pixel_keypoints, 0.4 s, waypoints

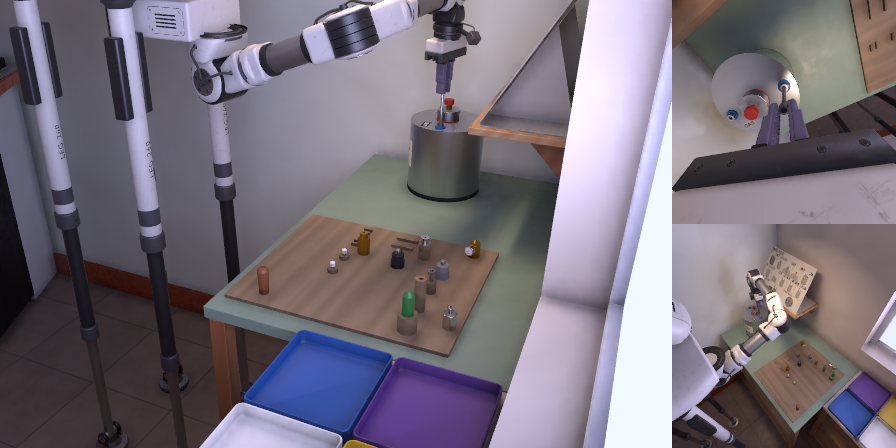R 260 -330 1632, 0 89 45, -66 34 -67, 13. Base. Camera 741, 0 -89 -46

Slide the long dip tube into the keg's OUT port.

R607261517606332514602335520
